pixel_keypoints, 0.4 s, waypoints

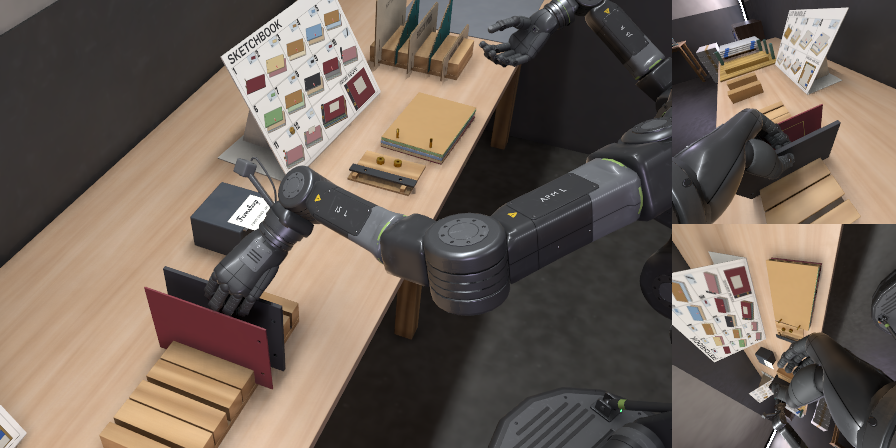R 320 -386 1592, -88 13 -45, -23 71 67, 24, tips 15 27 124, 21 66 125, 4 66 125, -12 67 121, -27 69 109. L -183 110 1197, -41 55 73, 51 -53 68, 3, tips 16 -36 124, 21 -54 125, 5 -53 125, -13 -51 122, -28 -52 109. Base. Camera 1016, 0 -75 -66

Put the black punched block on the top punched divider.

R696220499656208500648235500t500501500i500499500m500499501r500500500l500500500 L412492480391551481384561483t503469486i499516493m500509495r501506497l500502500 B501500500
